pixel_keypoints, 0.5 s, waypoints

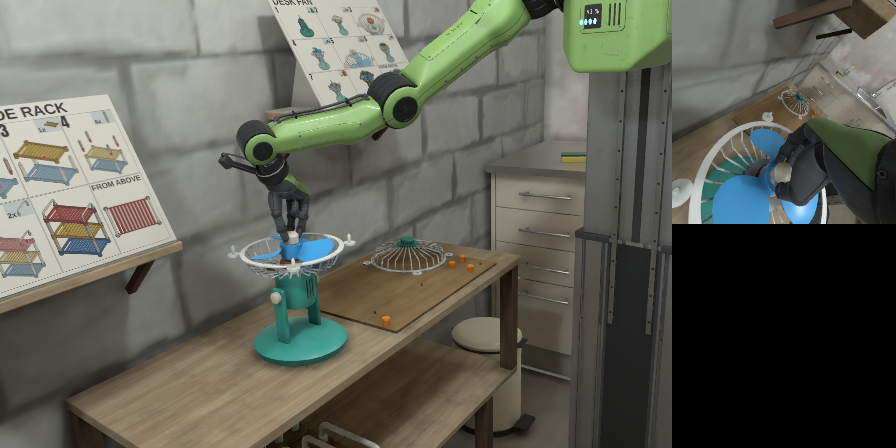R -99 20 1264, 5 98 18, 50 -18 85, 23, tips 9 27 124, 24 63 125, 7 69 126, -10 43 56. Base. Camera 613, -7 -96 -27

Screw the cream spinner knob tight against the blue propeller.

R448427499445517498459510502t500497500i500502500m500502500r500500500
